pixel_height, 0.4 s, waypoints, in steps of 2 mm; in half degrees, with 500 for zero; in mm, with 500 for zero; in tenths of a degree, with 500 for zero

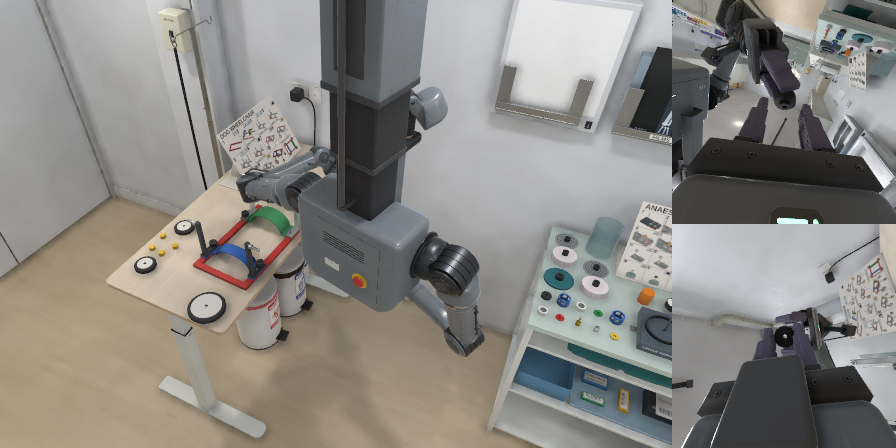R 165 1133 1394, -17 -40 90, -48 83 28, 28. L 140 1114 1421, 73 12 -67, 66 13 74, 44. Base. Camera 2228, 0 66 75, 100 1 0

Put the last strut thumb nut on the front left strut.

R382205547500500499472 L386178576534486487500 B500500500
